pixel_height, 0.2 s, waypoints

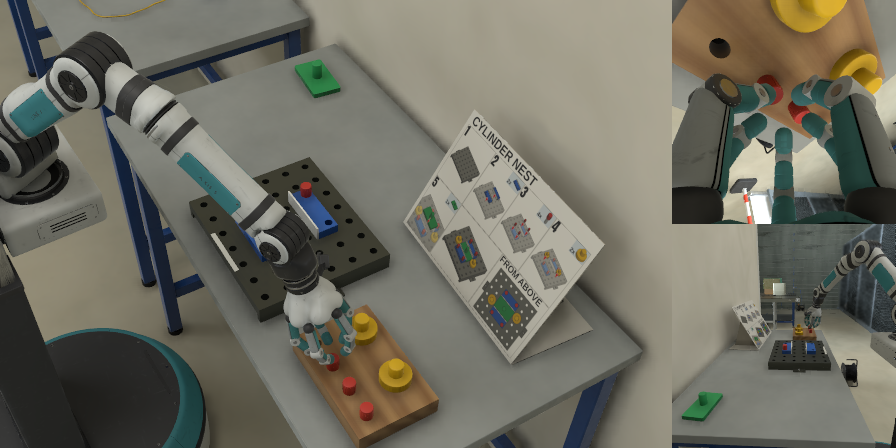R -10 1271 944, 32 93 -19, 35 -30 -89, 35, tips 0 -25 147, 24 -8 146, 15 21 147, -15 20 146, -24 -7 146. Base. Camera 1372, 0 71 70, 100 0 0

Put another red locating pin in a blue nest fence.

R331353078500500500501t500500500i501500500m500500500r500501500l499500500 B500500500
